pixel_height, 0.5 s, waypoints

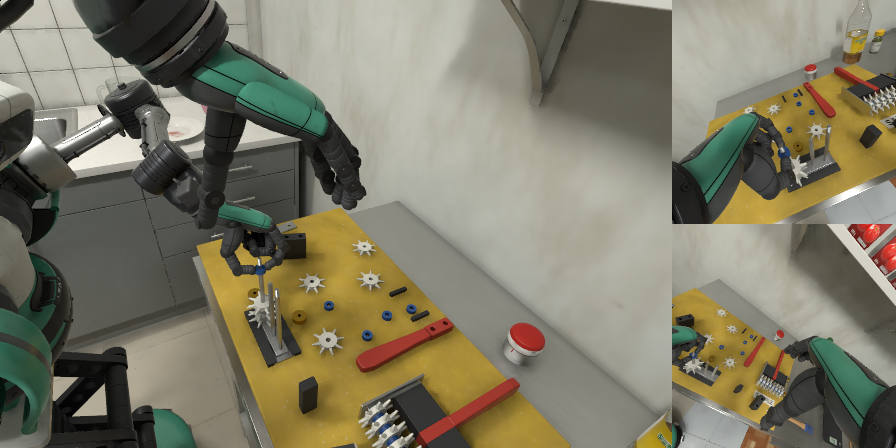R -44 178 275, 0 100 0, 87 0 49, 96, tips 15 -12 123, 21 106 124, 4 106 125, -13 107 122, -28 104 102. L -100 437 447, 18 93 -33, -88 0 -48, 6, tips 18 -32 106, 18 -61 108, 7 -44 66, -10 -42 58, -21 -41 53. Base. Camera 613, 3 59 81, 100 -6 0

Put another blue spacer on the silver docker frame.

R274198435 L263297117500500500497t499499499i501503498m500500500r499500499l500500500 B500500500
